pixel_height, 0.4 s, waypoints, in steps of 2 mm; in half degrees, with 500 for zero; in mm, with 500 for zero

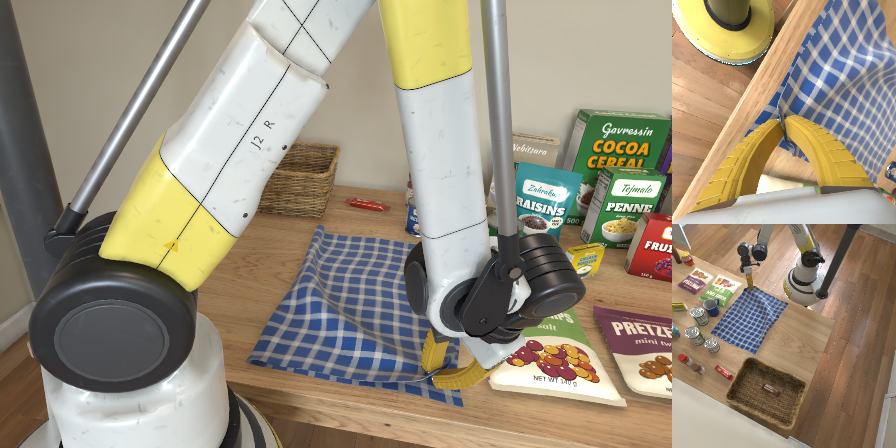R 172 505 505, -24 91 34, -51 -42 75, 3. Camera 1284, 2 46 89, 100 -5 0

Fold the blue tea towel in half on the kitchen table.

R434372390500500500521
